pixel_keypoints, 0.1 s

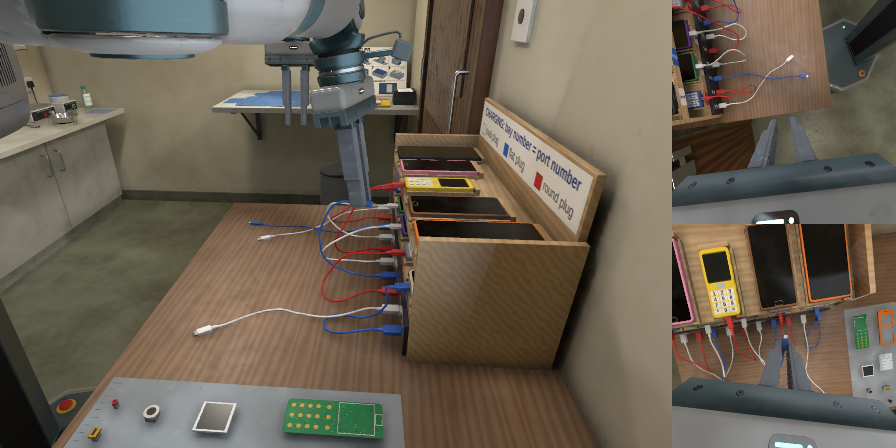R 36 -42 618, 16 91 38, -37 41 -83, 11. L -92 -240 937, -1 97 25, -100 -3 8, 24. Camera 416, 0 -89 -45

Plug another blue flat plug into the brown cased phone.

R524340487537455489535463502
